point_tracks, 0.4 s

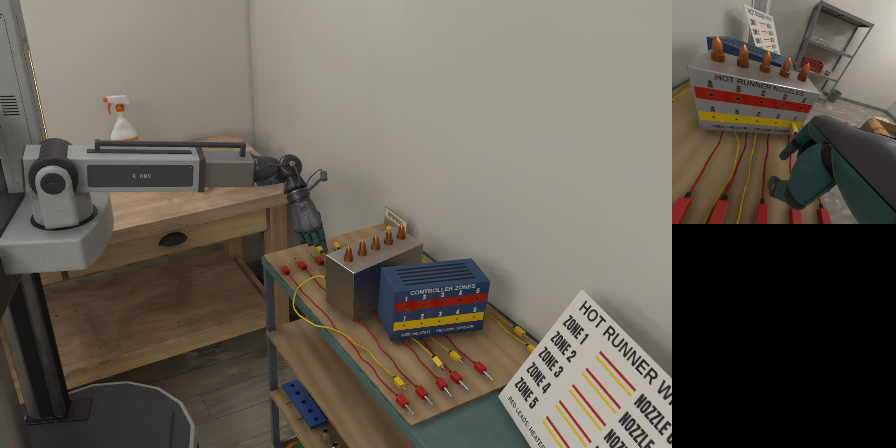R -35 56 1844, 32 80 51, 18 47 -86, 11, tips 15 27 122, 15 69 123, 7 36 86, -9 31 79, -18 32 70. Base. Camera 1884, 1 -88 -48
0: (307.7, 208.1, 1.783)
1: (321.5, 240.7, 1.857)
2: (323.3, 246.3, 1.831)
3: (0.015, 0.027, 0.122)
4: (0.015, 0.069, 0.123)
5: (0.007, 0.036, 0.086)
6: (-0.009, 0.031, 0.079)
7: (-0.018, 0.032, 0.070)
base: (0.000, 0.000, 0.000)

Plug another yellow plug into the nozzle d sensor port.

0: (308.3, 206.6, 1.793)
1: (319.4, 237.2, 1.876)
2: (324.2, 242.2, 1.852)
6: (-0.009, 0.031, 0.078)
7: (-0.018, 0.032, 0.071)
